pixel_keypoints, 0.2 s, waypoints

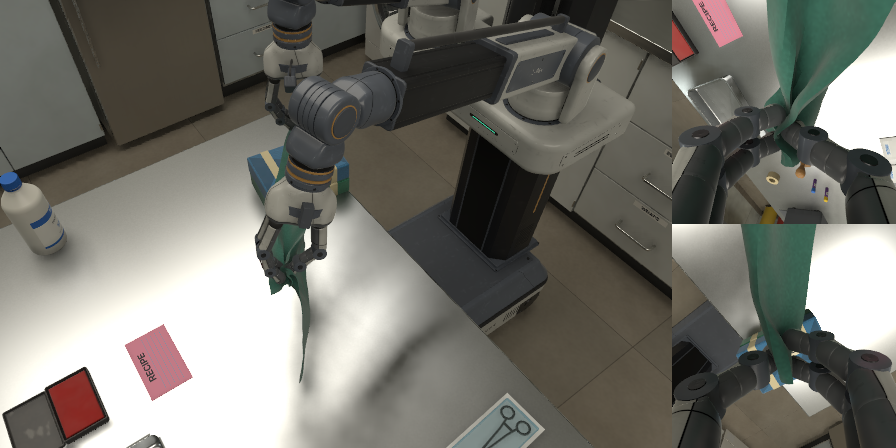R -70 -181 969, -3 67 74, -100 1 -5, 0, tips 0 -6 143, 12 7 144, -12 7 144. L -72 64 798, -24 81 53, 95 9 30, 0, tips 0 6 143, 12 -7 145, -12 -7 145. Camera 1810, 0 -64 -77

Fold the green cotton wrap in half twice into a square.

R461252503468343503456343503t500506497i500496498m500496498 L469463502460568504446567505t500492496i500507497m500507497
